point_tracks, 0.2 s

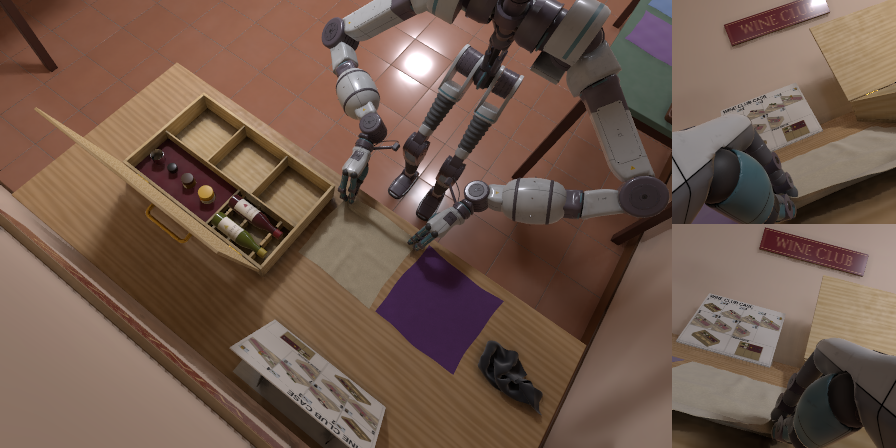R 51 -92 1507, -16 89 43, -53 29 -80, 0, tips 21 49 154, 30 65 155, 6 64 155. L 263 60 1460, -60 56 57, 45 -36 82, 0, tips 20 -47 154, 30 -62 155, 6 -60 154. Base. Camera 2197, 8 -40 -91
0: (356.0, 163.3, 1.455)
1: (351.3, 195.5, 1.515)
2: (348.4, 196.9, 1.499)
3: (0.021, 0.049, 0.154)
4: (0.030, 0.065, 0.155)
5: (0.006, 0.064, 0.155)
10: (440.2, 220.7, 1.391)
11: (414.6, 239.8, 1.468)
12: (412.8, 242.1, 1.452)
13: (0.020, -0.047, 0.154)
14: (0.030, -0.062, 0.155)
15: (0.006, -0.060, 0.154)
base: (0.000, 0.000, 0.000)

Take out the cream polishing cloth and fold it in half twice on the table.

0: (357.2, 162.8, 1.463)
1: (352.0, 195.0, 1.521)
2: (349.2, 196.4, 1.505)
3: (0.022, 0.065, 0.149)
4: (0.029, 0.055, 0.152)
5: (0.006, 0.059, 0.152)
10: (440.8, 219.8, 1.399)
11: (415.1, 239.1, 1.474)
12: (413.4, 241.3, 1.458)
13: (0.023, -0.063, 0.149)
14: (0.029, -0.052, 0.151)
15: (0.006, -0.057, 0.152)
